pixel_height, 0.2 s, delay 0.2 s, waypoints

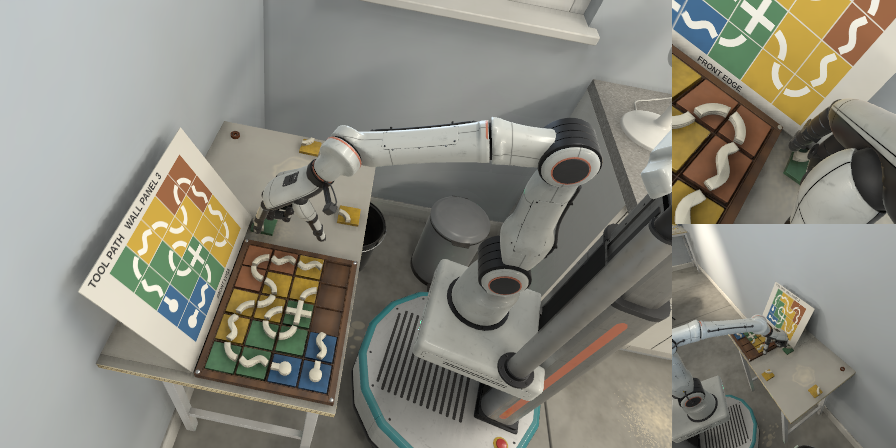R -17 886 692, 11 99 -1, -98 11 14, 96, tips 21 -14 176, 21 146 177, 9 62 105, -14 57 94, -30 55 85. Base. Camera 930, 9 77 63, 99 -11 0

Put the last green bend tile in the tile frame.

R288232039500499500499t500500500i501499500m500500499r500501499l500500500 B500500500
